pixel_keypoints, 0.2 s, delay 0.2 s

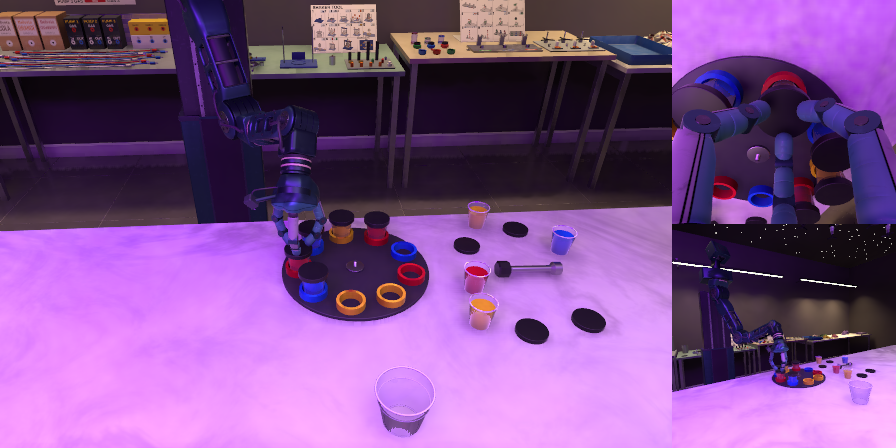R -79 38 1031, 0 84 54, 8 -53 84, 29, tips 0 -23 152, 20 11 152, -20 11 152. Base. Camera 671, 0 -84 -54

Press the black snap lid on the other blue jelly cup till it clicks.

R467422529468508526469487530t500500500i500501501m500501501 B500500500
